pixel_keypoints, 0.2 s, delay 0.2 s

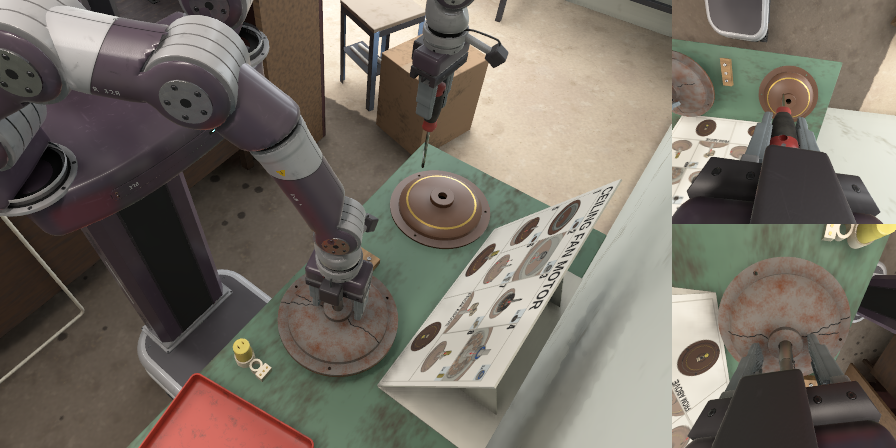R 5 134 869, 0 59 81, -93 -29 21, 64. L 169 -211 902, 0 60 80, 67 -59 45, 33. Base. Camera 865, 0 -60 -80

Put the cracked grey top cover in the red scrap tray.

R496577482524625497478601497 L604230499601311497586329502 B500500500
